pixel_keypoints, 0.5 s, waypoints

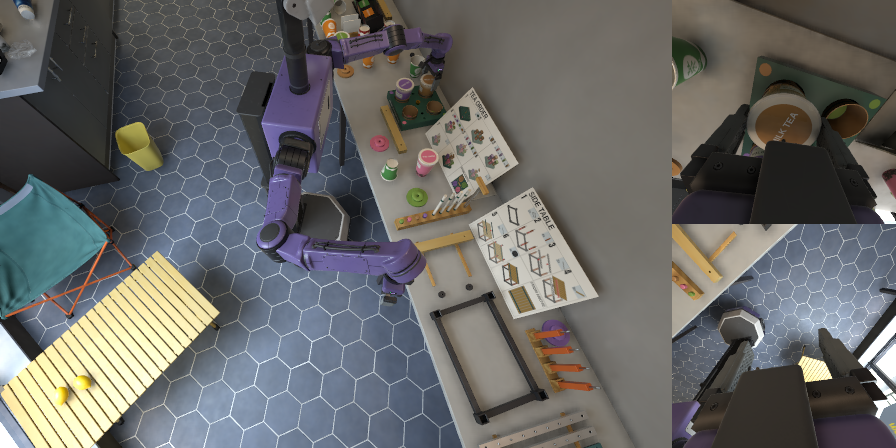R 142 163 839, 0 41 91, -17 90 -40, 94. L 477 -732 1582, 0 41 91, 35 86 -38, 94. Base. Camera 1264, 0 -41 -91

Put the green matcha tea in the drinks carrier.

R558570500 L596235468595280470584258470 B500500500
